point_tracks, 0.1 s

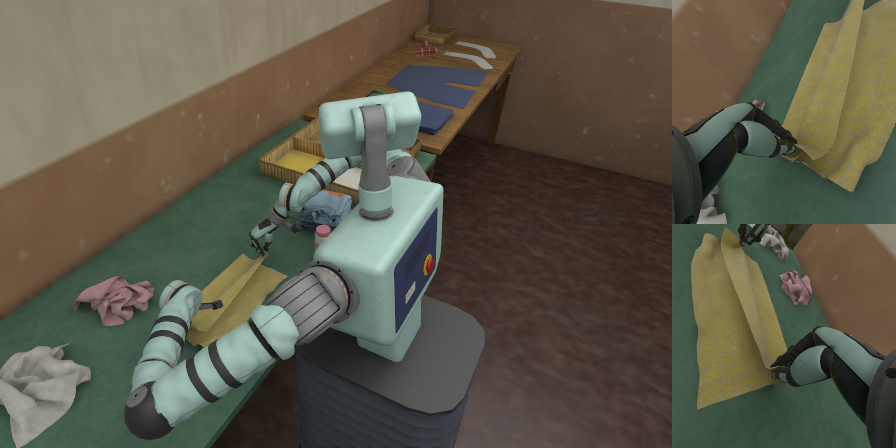R -220 84 1450, -2 80 60, -98 10 -16, 0, tips 11 35 104, 18 40 105, 2 39 105. L -382 254 1243, -2 80 60, 50 53 -69, 0, tips 12 -38 105, 18 -42 105, 2 -40 104. Base. Camera 1016, 2 -80 -60
0: (258.5, 218.7, 1.378)
1: (265.0, 250.6, 1.452)
2: (258.3, 251.4, 1.448)
3: (0.011, 0.035, 0.104)
4: (0.018, 0.040, 0.105)
5: (0.002, 0.039, 0.105)
10: (178.3, 288.3, 1.171)
11: (187.3, 324.6, 1.236)
12: (185.1, 319.4, 1.250)
13: (0.012, -0.038, 0.105)
14: (0.018, -0.042, 0.105)
15: (0.002, -0.040, 0.104)
base: (0.000, 0.000, 0.000)

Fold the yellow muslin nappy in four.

0: (264.2, 223.1, 1.376)
1: (270.5, 254.9, 1.449)
2: (263.8, 255.7, 1.446)
3: (0.016, 0.064, 0.088)
4: (0.015, 0.020, 0.094)
5: (0.004, 0.031, 0.100)
10: (183.6, 292.3, 1.168)
11: (192.6, 328.5, 1.233)
12: (190.3, 323.2, 1.247)
13: (0.016, -0.067, 0.088)
14: (0.016, -0.023, 0.095)
15: (0.004, -0.032, 0.100)
